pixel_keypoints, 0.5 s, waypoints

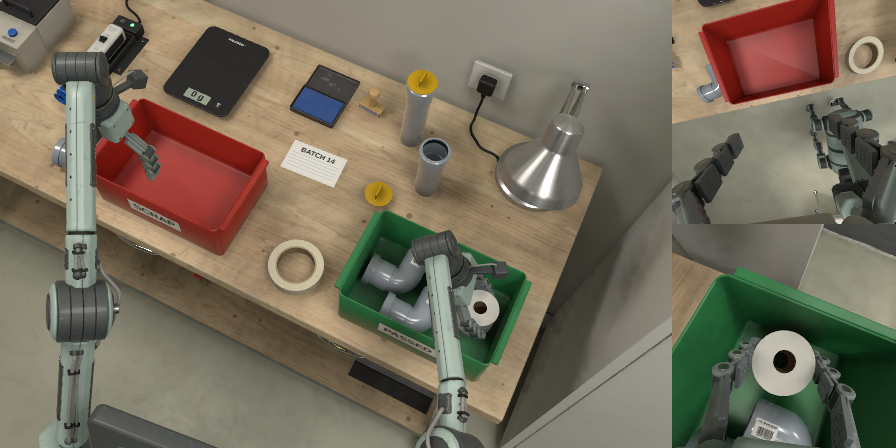R 276 168 1390, 46 52 72, -29 85 -43, 70. L -364 -109 1247, -2 45 89, 89 42 -18, 116. Camera 1376, 2 -45 -89

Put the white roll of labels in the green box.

R620592513647598515636674510 L268343500
